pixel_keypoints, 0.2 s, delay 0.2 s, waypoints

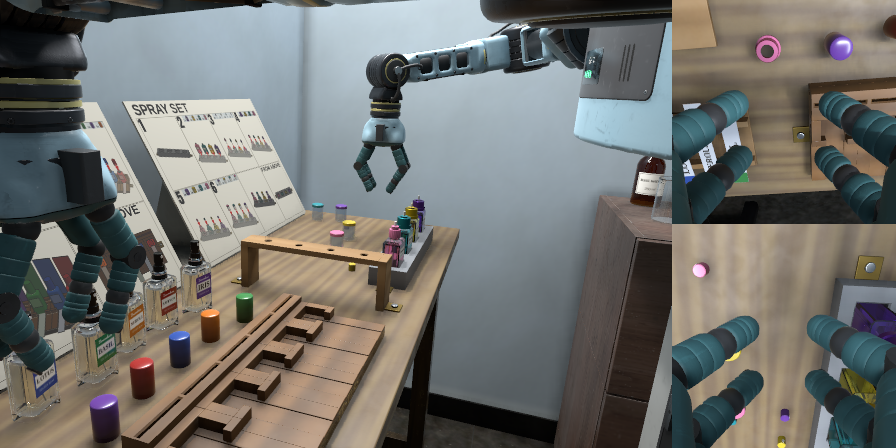R 93 -82 1014, -3 96 27, 96 10 -25, 25, tips 18 -21 131, 19 20 131, -19 21 131, -19 -21 131. L -190 69 339, -3 96 27, 41 -23 88, 38, tips 19 27 131, 19 -27 131, -19 -27 131, -19 27 131. Base. Camera 301, 4 -96 -27

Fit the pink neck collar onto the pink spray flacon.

R526355531513442515534440546t500500500i500500500m500500500r500500500 L183485504242710496168769511t500498500i500503500m500503500r500497500 B500500500
